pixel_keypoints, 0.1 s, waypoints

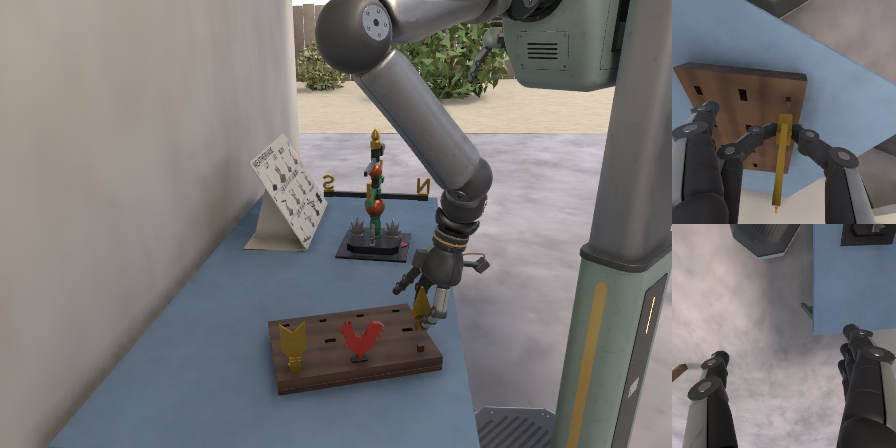R 490 -449 1552, 3 93 36, -99 -3 15, 126, tips 0 -75 145, 23 74 147, 0 74 147, -23 74 147. L 161 171 935, -23 90 36, 21 40 -89, 10, tips 0 15 145, 23 -78 145, 0 -12 147, -23 -89 140. Base. Camera 609, -2 -93 -36

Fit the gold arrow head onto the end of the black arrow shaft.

R661219500m500500500r500500500 L591523508580614515577605505t500482492i500500500m500528485r500500500 B500500500
